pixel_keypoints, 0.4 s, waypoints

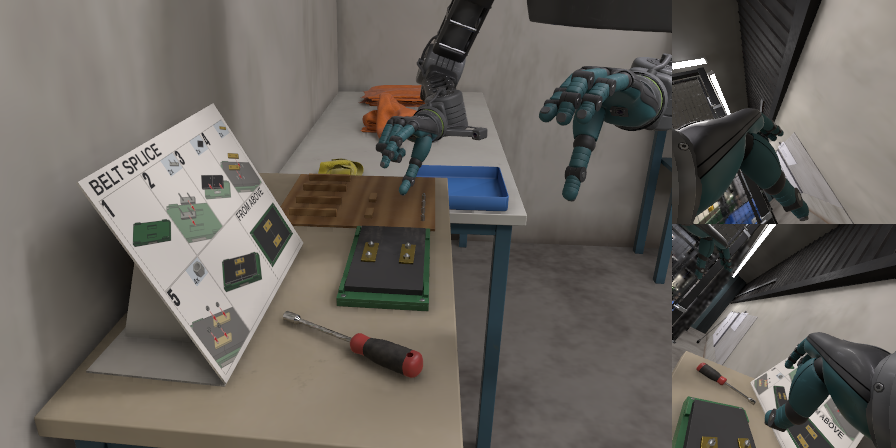R 98 -81 1004, -40 87 -27, -42 -44 -79, 48, tips 15 4 124, 15 90 124, 6 44 74, -10 41 66. L 228 -71 609, -53 78 -33, 40 58 71, 96, tips 15 12 123, 21 -106 124, 4 -106 125, -13 -107 122. Base. Camera 479, -2 -92 -39

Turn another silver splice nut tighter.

R587336507567438502553401499t500500500i501500500m499500500r500500499 L771269500733447500717332500t500500500i500500500m500500500 B500500500
